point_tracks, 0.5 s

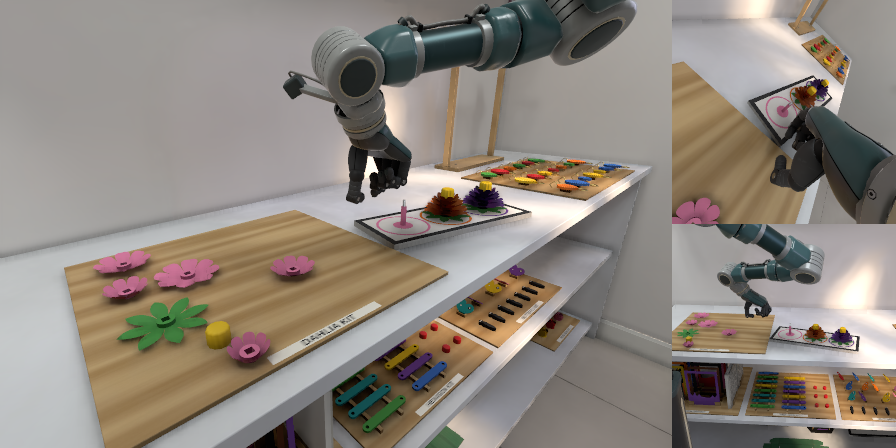R 52 -36 566, -6 92 38, 60 -27 75, 17, tips 17 24 106, 17 69 108, 6 43 74, -10 40 66, -21 39 60. Base. Camera 261, -2 -94 -35
0: (374.6, 124.7, 0.520)
1: (360.8, 203.2, 0.552)
2: (372.9, 198.2, 0.580)
3: (0.017, 0.024, 0.106)
4: (0.017, 0.069, 0.108)
5: (0.006, 0.043, 0.074)
6: (-0.010, 0.040, 0.066)
7: (-0.021, 0.039, 0.060)
base: (0.000, 0.000, 0.000)

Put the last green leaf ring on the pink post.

0: (315.9, 140.1, 0.464)
1: (304.2, 227.0, 0.493)
2: (317.0, 219.5, 0.524)
5: (0.006, 0.043, 0.075)
6: (-0.010, 0.040, 0.067)
7: (-0.021, 0.038, 0.060)
